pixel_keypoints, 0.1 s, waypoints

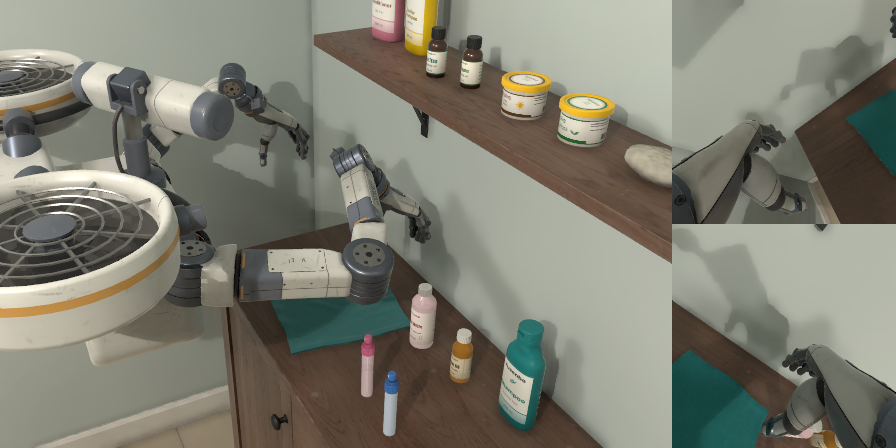R 120 30 1446, 0 87 50, 90 -22 38, 83, tips 15 -3 124, 21 95 125, 4 97 125, -12 97 122, -28 98 106. L -122 -156 1649, 0 86 50, -90 22 -38, 83, tips 15 3 124, 21 -95 125, 4 -97 125, -13 -97 122, -28 -98 106. Camera 936, 0 -86 -51

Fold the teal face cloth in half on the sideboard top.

R561463499542547503574534496t500515500i500485500m500485500r500486500l501484503 L467348491453426495483416488t500485500i500515500m500515500r500515500l501516503
